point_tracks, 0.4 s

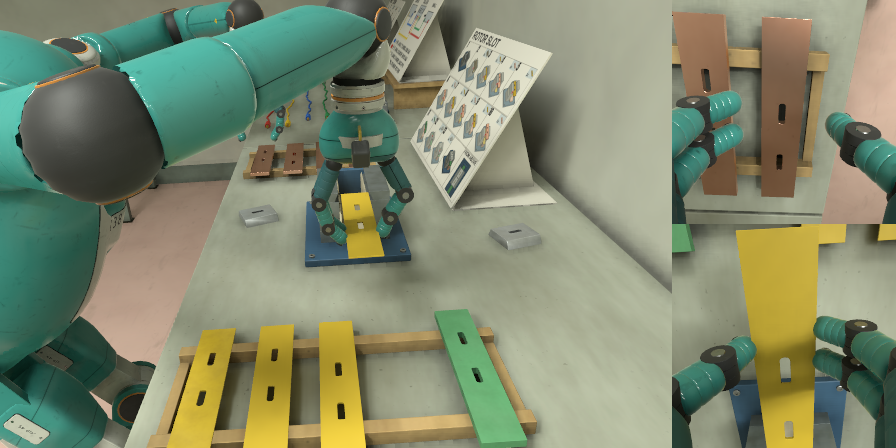R 32 4 656, 5 90 43, -100 6 -1, 35, tips 0 -26 145, 12 26 146, -12 26 146. L -168 -196 1154, 5 90 43, -100 6 -1, 53, tips 0 35 146, 12 -34 147, -12 -34 147. Base. Camera 401, -5 -90 -43
0: (357.8, 130.5, 0.605)
1: (383.0, 224.8, 0.656)
2: (338.5, 227.5, 0.655)
3: (0.000, -0.026, 0.145)
4: (0.012, 0.026, 0.146)
5: (-0.012, 0.026, 0.146)
10: (250.8, 75.3, 1.103)
11: (240.4, 133.1, 1.154)
12: (274.0, 131.1, 1.155)
13: (0.000, 0.035, 0.146)
14: (0.012, -0.034, 0.147)
15: (-0.012, -0.034, 0.147)
base: (0.000, 0.000, 0.000)

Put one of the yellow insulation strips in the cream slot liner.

0: (355.0, 120.3, 0.656)
1: (372.9, 208.8, 0.708)
2: (342.8, 210.5, 0.707)
3: (0.000, -0.012, 0.141)
4: (0.012, 0.014, 0.143)
5: (-0.012, 0.014, 0.143)
10: (250.8, 75.3, 1.103)
11: (240.3, 133.1, 1.154)
12: (274.1, 131.1, 1.155)
13: (0.000, 0.036, 0.146)
